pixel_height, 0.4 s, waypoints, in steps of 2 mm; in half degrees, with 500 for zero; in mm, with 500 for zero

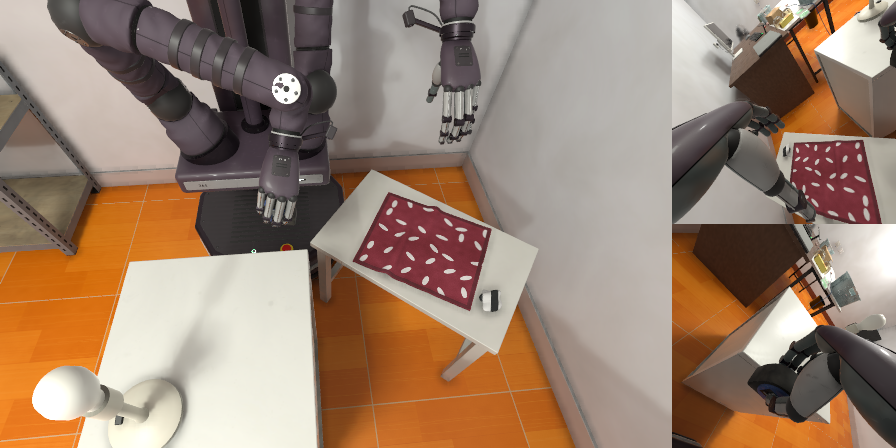R -114 616 466, -26 97 -2, 6 0 -100, 27, tips 16 15 139, 21 57 141, 4 56 140, -12 55 136, -27 54 121. L 225 492 634, 0 100 0, -9 0 100, 114, tips 15 24 137, 21 -109 141, 4 -109 140, -13 -110 136, -28 -111 118. Camera 1381, 1 82 58, 100 -1 0

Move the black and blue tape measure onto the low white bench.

R315201355500507500485t498519497i499488495m501494497r500498499l500500500 L436116444
